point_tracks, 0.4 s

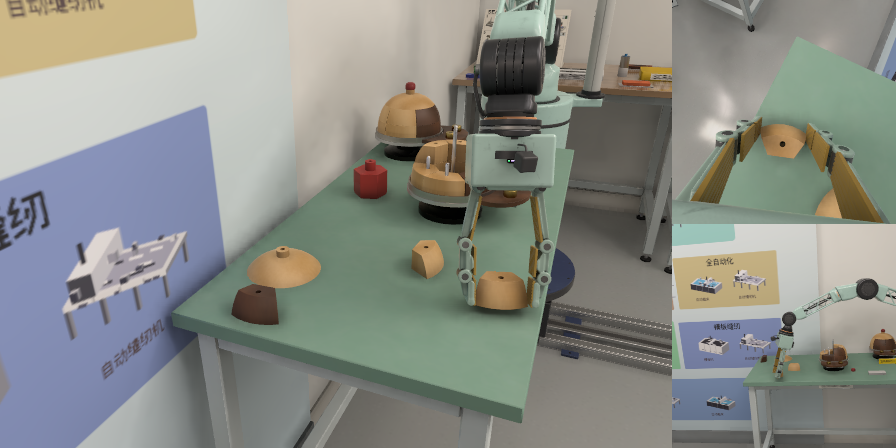R 260 103 870, -1 99 14, -99 -2 11, 82. Base. Camera 512, -2 -90 -43
0: (504.5, 212.5, 0.853)
1: (534.3, 289.7, 0.864)
2: (467.6, 287.5, 0.875)
base: (0.000, 0.000, 0.000)

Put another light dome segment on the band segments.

0: (490.1, 165.0, 0.905)
1: (513.8, 239.2, 0.914)
2: (456.7, 235.9, 0.930)
